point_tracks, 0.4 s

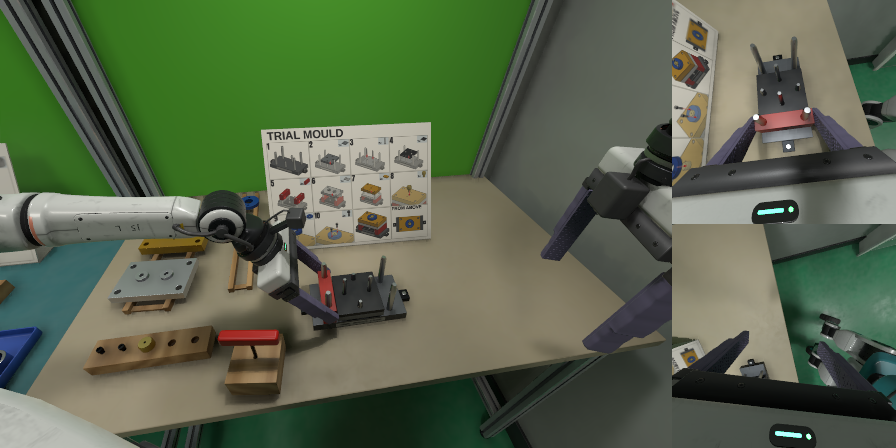R 305 85 349, 0 77 64, -22 63 -75, 128. L -19 138 550, 56 58 60, 15 63 -76, 100. Base. Camera 510, 0 -77 -64
0: (640.8, 215.7, 0.272)
1: (551.5, 248.9, 0.404)
2: (603.2, 344.9, 0.294)
10: (285.8, 262.2, 0.478)
11: (329.7, 318.2, 0.504)
12: (322.1, 268.7, 0.595)
base: (0.000, 0.000, 0.000)

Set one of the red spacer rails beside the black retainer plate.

0: (641.3, 215.6, 0.272)
1: (551.8, 248.9, 0.405)
2: (603.7, 344.7, 0.294)
10: (285.7, 262.2, 0.478)
11: (330.1, 321.7, 0.499)
12: (321.7, 266.3, 0.600)
